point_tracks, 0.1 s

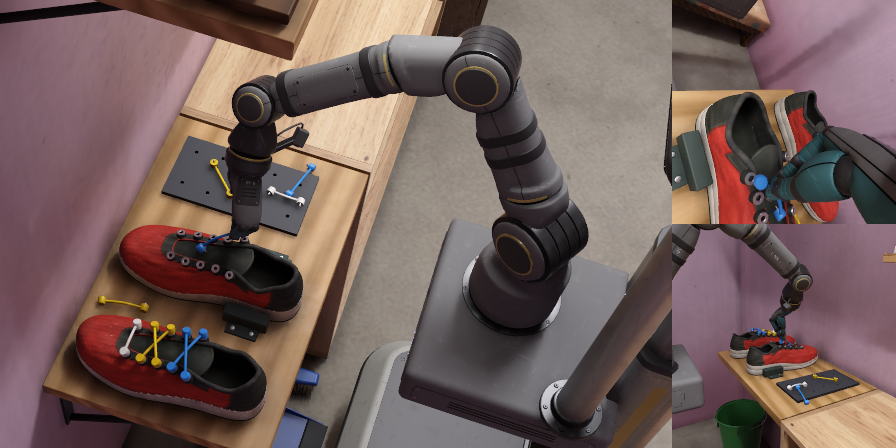R -146 8 1645, -32 40 86, 5 91 -41, 0, tips 13 36 106, 14 45 106, 5 37 54. Base. Camera 1515, 11 -54 -84
0: (257.3, 193.2, 1.542)
1: (235.7, 222.0, 1.649)
2: (235.8, 234.4, 1.641)
3: (0.013, 0.036, 0.106)
4: (0.014, 0.045, 0.106)
5: (0.005, 0.037, 0.054)
base: (0.000, 0.000, 0.000)

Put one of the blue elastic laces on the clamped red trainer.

0: (258.1, 193.7, 1.543)
1: (236.5, 222.4, 1.650)
2: (236.7, 234.8, 1.642)
3: (0.013, 0.047, 0.102)
4: (0.015, 0.033, 0.102)
